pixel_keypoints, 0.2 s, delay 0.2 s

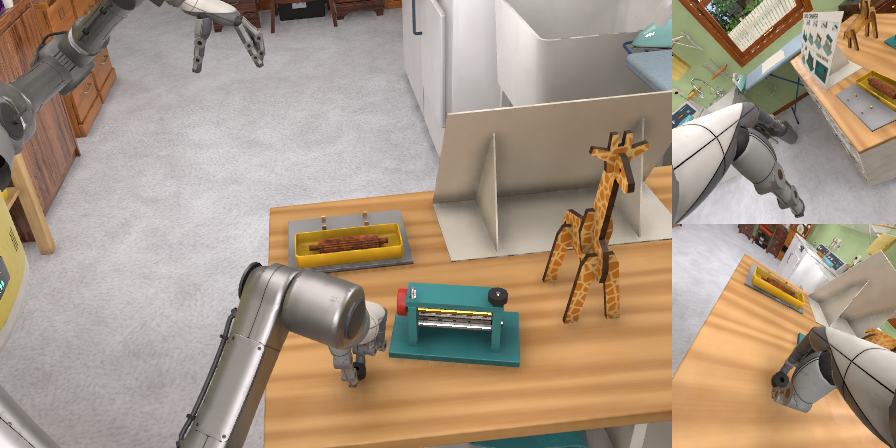R 28 204 1007, 9 83 55, 33 -55 77, 11, tips 16 32 134, 16 71 135, 7 49 67, -11 46 60. L -214 -316 1402, 8 83 55, -98 16 -10, 104, tips 9 10 133, 25 -112 135, 6 -113 135, -11 -113 131. Camera 758, -8 -83 -55

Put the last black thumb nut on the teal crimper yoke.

R509571469513681476518667468t500510497i501490498m500499501r500499501 L381169500360267500422253500
